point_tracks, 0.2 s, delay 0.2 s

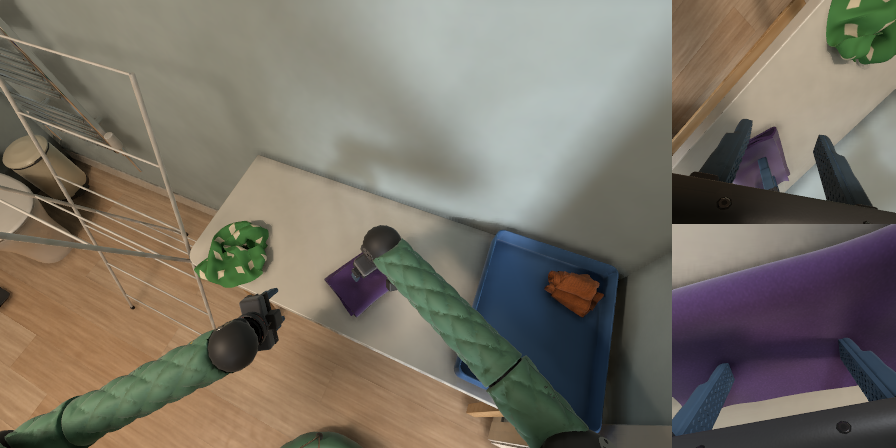R 100 119 990, -2 35 94, -81 54 -22, 100. L -143 196 840, 20 -12 97, -22 -97 -7, 60. Base. Camera 953, -8 -48 -87
0: (376.1, 253.9, 0.877)
1: (387.2, 253.3, 1.003)
2: (353.4, 277.4, 0.976)
10: (253.5, 325.1, 0.724)
11: (271.1, 288.9, 0.837)
12: (278.9, 320.7, 0.843)
base: (0.000, 0.000, 0.000)

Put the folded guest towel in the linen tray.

0: (377.0, 259.0, 0.871)
1: (391.9, 260.6, 0.992)
2: (353.2, 277.7, 0.977)
10: (254.3, 333.0, 0.727)
11: (272.5, 293.5, 0.837)
12: (279.5, 324.6, 0.848)
